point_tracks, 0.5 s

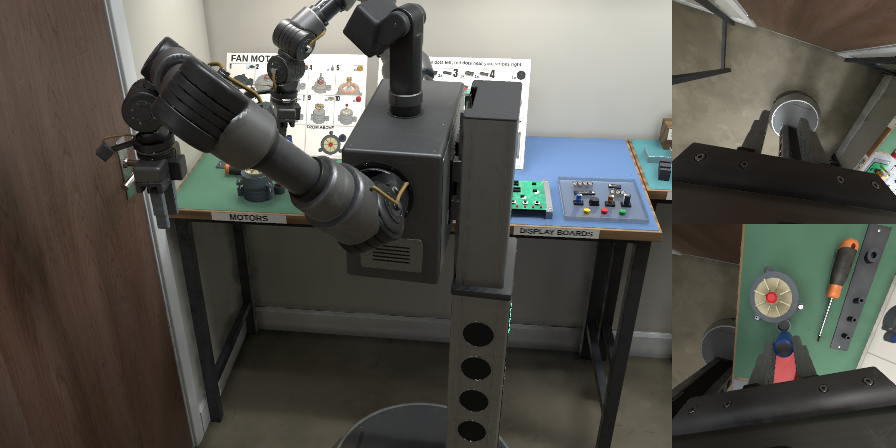R -149 -206 1967, -12 87 48, -24 -49 84, 24. L -299 -16 1340, 5 86 52, 13 -52 85, 39. Base. Camera 962, -4 -86 -51
0: (282.1, 100.7, 1.910)
1: (279.6, 147.7, 1.949)
2: (276.6, 140.9, 1.986)
10: (155.2, 152.8, 1.278)
11: (171.7, 205.5, 1.365)
12: (161.3, 222.3, 1.315)
base: (0.000, 0.000, 0.000)

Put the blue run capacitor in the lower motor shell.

0: (283.2, 121.0, 1.936)
1: (280.2, 166.7, 1.976)
2: (277.4, 160.5, 2.009)
10: (155.2, 152.7, 1.278)
11: (171.8, 205.5, 1.365)
12: (161.3, 222.3, 1.315)
